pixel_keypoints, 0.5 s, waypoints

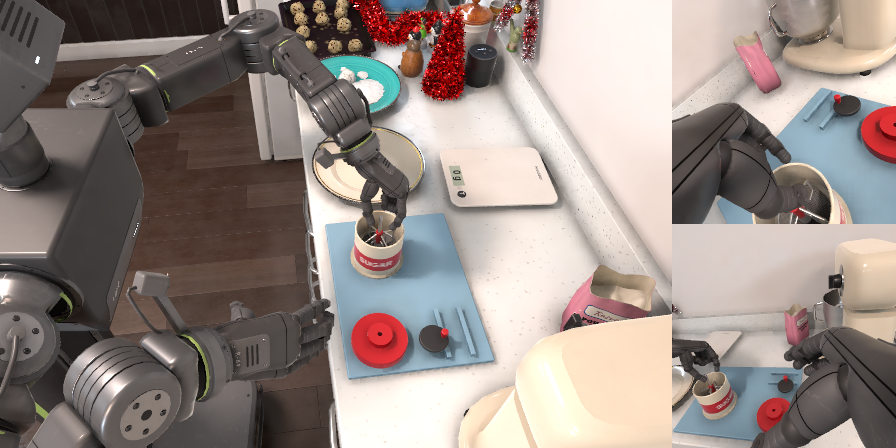R -62 94 573, 5 -16 99, 100 1 -5, 81, tips 13 -10 103, 18 89 104, 3 90 105, -11 90 102, -24 88 86. L 77 -3 850, -8 82 57, -96 -22 19, 13, tips 13 -21 104, 12 -58 105, 5 -36 57, -8 -35 52, -18 -33 47. Base. Camera 784, 0 -64 -77

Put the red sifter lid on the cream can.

R422691498t500500500r500500500 L550575389535635430552647426t500500501i500501500m500501504r500501504l501501503 B500500500
